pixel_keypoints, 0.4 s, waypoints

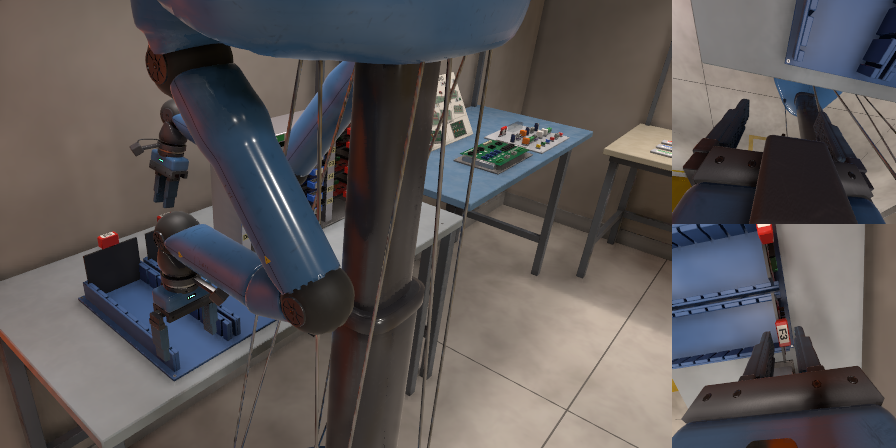R -440 -61 1393, -23 92 31, -76 -37 54, 31. L -278 215 1017, -5 89 45, 65 -32 70, 94. Base. Camera 792, 5 -89 -45

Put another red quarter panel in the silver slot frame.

R335422515336492514325483514 L347589500 B500500500
